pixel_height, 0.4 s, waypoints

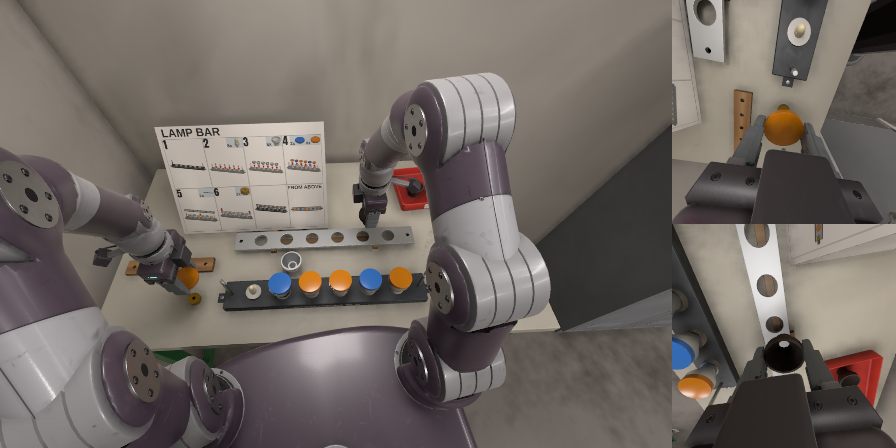R 87 624 450, 2 100 7, -9 -7 99, 51. L -333 604 265, 0 100 -1, 5 -1 -100, 52. Base. Camera 739, 0 83 56, 100 0 0

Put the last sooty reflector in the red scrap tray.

R413192106505498497490 L183276135500500500490 B500500500
